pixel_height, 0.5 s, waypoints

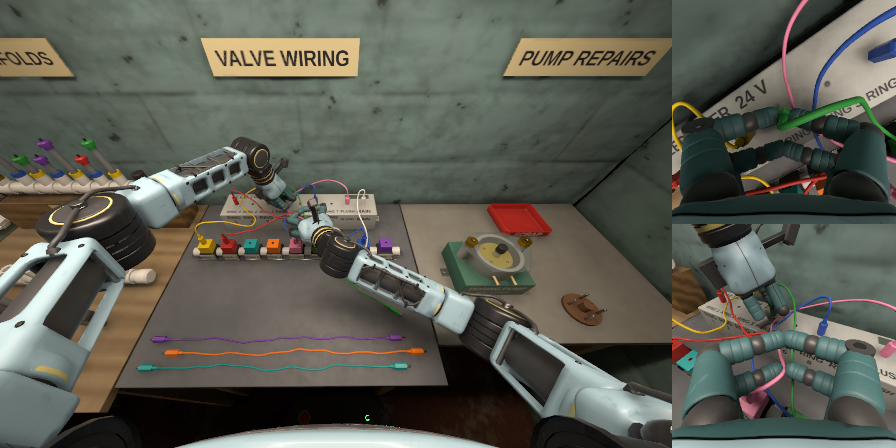R -92 455 437, -45 30 84, 88 0 47, 0, tips 19 -4 110, 19 6 110, -19 8 110, -19 -8 110. L -179 503 528, 10 96 25, 84 5 -54, 5, tips 19 10 107, 19 -11 109, -19 -4 106, -19 4 106. Base. Head 0 49. Camera 590, 0 75 66, 100 0 0

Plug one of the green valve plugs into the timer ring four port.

R302213134499499500500t500507495i500490492m500489492r500511492 L280205075501504501495t500485486i500524472m500519477r500481477 B500500500
